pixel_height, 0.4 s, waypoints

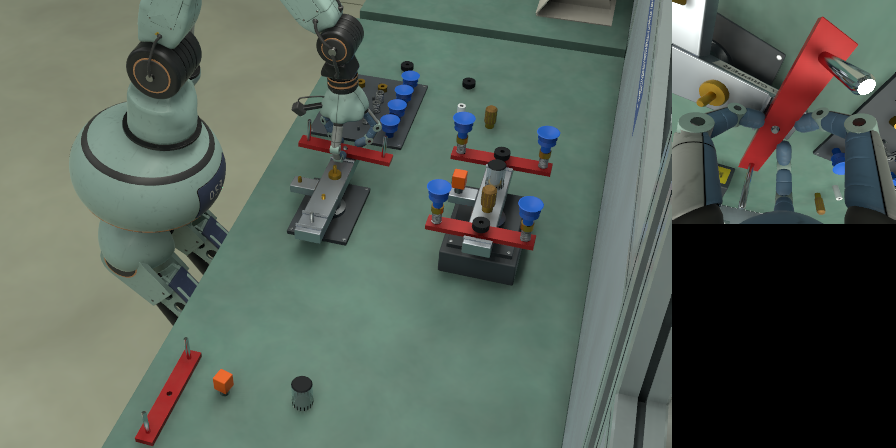R 12 1157 1528, 5 100 -1, 32 -1 95, 34, tips 0 -31 133, 18 10 132, -21 12 132. Base. Camera 1230, -1 66 75, 100 1 0

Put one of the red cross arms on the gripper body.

R346149071500500500485t500502499i499498499m500498499 B500500500
